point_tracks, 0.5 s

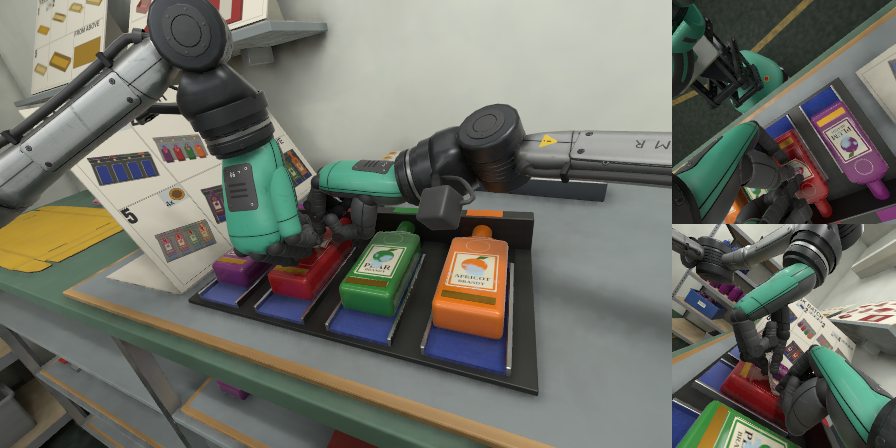R -20 17 407, -37 68 63, -82 -56 13, 0, tips 21 44 80, 17 48 125, 6 44 75, -10 40 67, -22 39 60. L -45 22 374, 44 33 84, 11 -94 31, 0, tips 15 -39 125, 17 -52 126, 6 -44 67, -10 -41 59, -21 -40 54. Base. Head 29 7. Camera 251, -18 -88 -44
0: (358.0, 160.7, 0.331)
1: (326.1, 240.3, 0.406)
2: (313.5, 231.5, 0.408)
3: (0.021, 0.044, 0.080)
4: (0.017, 0.048, 0.125)
5: (0.006, 0.044, 0.075)
6: (-0.010, 0.040, 0.067)
7: (-0.022, 0.039, 0.060)
10: (223.0, 202.5, 0.274)
11: (298.6, 233.2, 0.378)
12: (296.2, 249.4, 0.371)
13: (0.015, -0.039, 0.125)
14: (0.017, -0.052, 0.126)
15: (0.006, -0.044, 0.067)
16: (-0.010, -0.041, 0.059)
17: (-0.021, -0.040, 0.054)
base: (0.000, 0.000, 0.000)
head: (0.499, 0.122)

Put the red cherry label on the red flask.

0: (358.4, 167.2, 0.337)
1: (327.5, 245.0, 0.411)
2: (315.1, 236.4, 0.414)
3: (0.021, 0.045, 0.081)
4: (0.018, 0.045, 0.123)
5: (0.006, 0.043, 0.075)
10: (221.8, 202.4, 0.274)
11: (298.2, 230.9, 0.379)
12: (294.9, 251.9, 0.370)
13: (0.015, -0.033, 0.124)
14: (0.015, -0.065, 0.123)
15: (0.006, -0.044, 0.072)
16: (-0.010, -0.039, 0.062)
17: (-0.021, -0.040, 0.057)
